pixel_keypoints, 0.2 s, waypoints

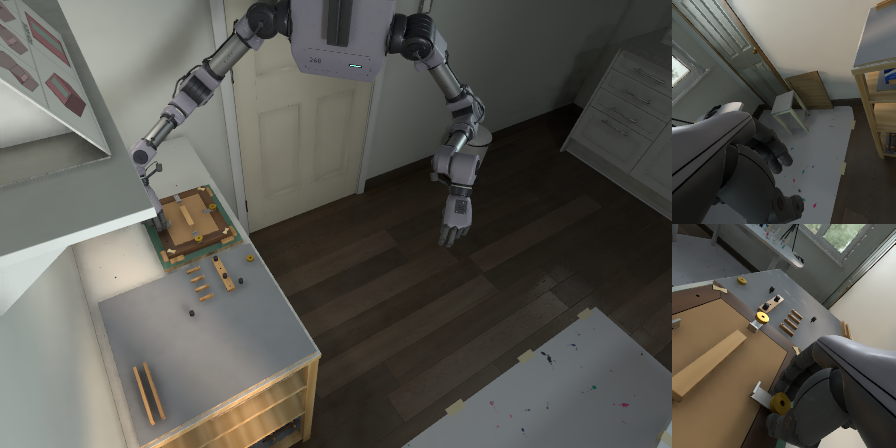R -595 -3 1412, -7 69 72, 57 62 -54, 23, tips 15 28 124, 22 66 125, 5 66 125, -11 40 66, -27 37 59. L 328 37 1281, -9 68 73, 14 -72 68, 34, tips 15 -23 124, 23 -71 125, 5 -71 125, -11 -40 66, -27 -38 60. Base. Camera 1142, 8 -67 -73

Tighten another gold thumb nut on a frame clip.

R315458498322493496327501501t500503500i500501500m500501500r500500500l500500500 L617475500605505502606528497t500500500i500500500m500500499r500500500l500500499 B500500500
